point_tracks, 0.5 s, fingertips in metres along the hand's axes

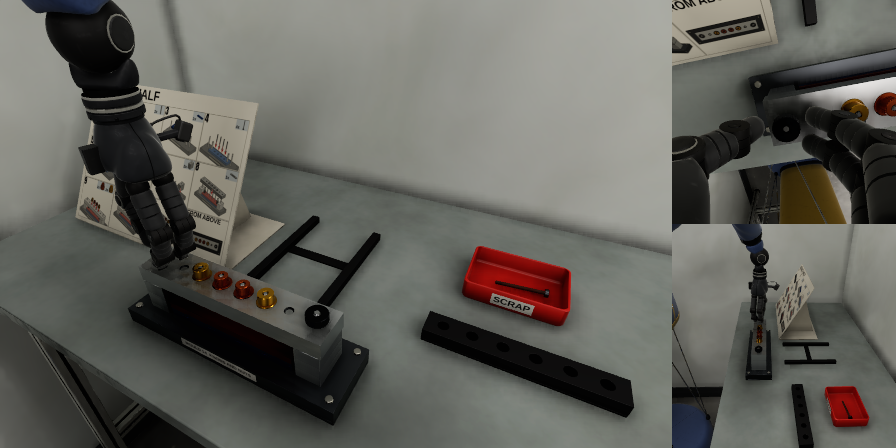R -248 26 531, 1 84 54, 74 36 -57, 38, tips 0 -31 177, 15 30 178, -15 30 178. Base. Camera 435, -1 -84 -54
0: (132.5, 161.7, 0.467)
1: (148.3, 233.6, 0.548)
2: (167.8, 249.6, 0.515)
3 thumb: (0.000, -0.031, 0.177)
4 index: (0.015, 0.030, 0.178)
5 middle: (-0.015, 0.030, 0.178)
base: (0.000, 0.000, 0.000)

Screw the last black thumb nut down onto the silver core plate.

0: (131.0, 161.8, 0.465)
1: (134.3, 244.7, 0.524)
2: (178.6, 238.7, 0.535)
4 index: (0.015, 0.031, 0.178)
